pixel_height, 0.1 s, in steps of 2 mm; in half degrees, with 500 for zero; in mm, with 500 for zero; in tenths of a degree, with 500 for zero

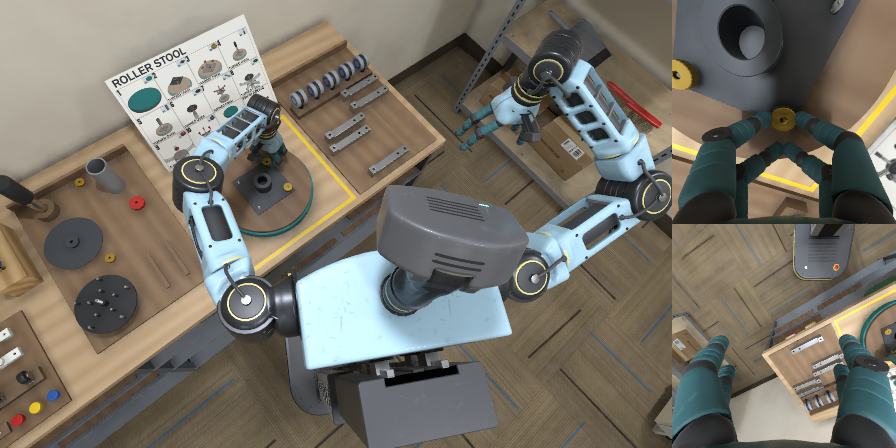R 400 669 470, 0 100 0, -99 0 -16, 112, tips 19 -66 131, 19 66 131, -19 66 131, -19 -66 131. L -113 1012 594, 0 100 0, -89 0 45, 20, tips 18 17 131, 19 -19 131, -19 -7 127, -19 6 127. Base. Camera 1861, 8 93 35, 100 -9 0

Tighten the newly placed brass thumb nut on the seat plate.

R490135596500500500500 L271158424500577500485t500491497i500516494m500503499r500497499 B500500500
